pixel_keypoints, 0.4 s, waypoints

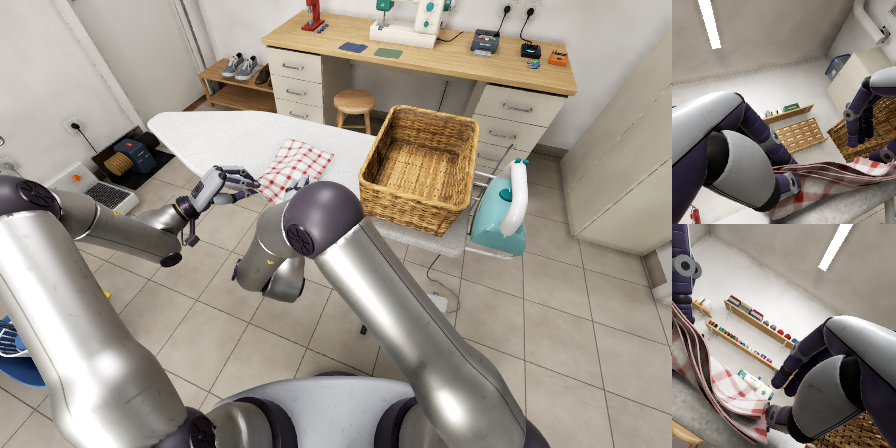R -84 -80 714, 15 -42 89, 7 -90 -44, 18, tips 16 34 137, 24 68 138, 6 69 137, -13 70 133. L -216 -100 719, 77 -10 63, -28 84 47, 0, tips 16 -39 137, 23 -56 138, 5 -56 139, -12 -54 135. Camera 1436, 0 -61 -79

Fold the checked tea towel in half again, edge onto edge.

R447477503461461502461440502t500500500i500501500m500500500r500500500 L368443500417445497418439503t506457478i498527486m500514491r501502499
